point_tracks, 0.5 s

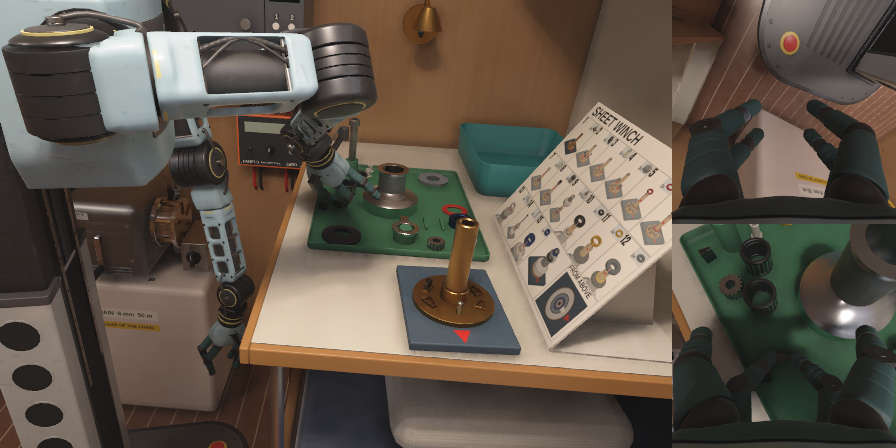R 12 -66 1063, 30 46 83, 83 30 -47, 112, tips 19 -80 124, 19 80 124, -19 15 133, -19 -15 134. L -285 344 1231, -25 86 44, -80 7 -59, 46, tips 19 31 131, 19 -31 131, -19 -31 131, -19 31 131. Base. Camera 1358, 5 -88 -47
0: (322.5, 160.8, 0.963)
1: (315.8, 184.1, 1.094)
2: (367.0, 200.9, 1.032)
3: (0.019, -0.080, 0.124)
4: (0.019, 0.080, 0.124)
5: (-0.019, 0.015, 0.133)
6: (-0.019, -0.015, 0.134)
10: (228.2, 323.9, 1.178)
11: (208.1, 364.2, 1.211)
12: (233.1, 358.0, 1.251)
13: (0.019, 0.031, 0.131)
14: (0.019, -0.031, 0.131)
15: (-0.019, -0.031, 0.131)
16: (-0.019, 0.031, 0.131)
base: (0.000, 0.000, 0.000)

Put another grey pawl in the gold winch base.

0: (340.9, 147.5, 0.842)
1: (337.5, 175.3, 0.975)
2: (392.3, 196.2, 0.901)
5: (-0.019, 0.006, 0.130)
6: (-0.019, -0.006, 0.131)
10: (228.2, 323.9, 1.178)
11: (208.0, 364.3, 1.211)
12: (233.2, 358.0, 1.250)
14: (0.019, -0.031, 0.132)
15: (-0.019, -0.031, 0.132)
16: (-0.019, 0.032, 0.132)
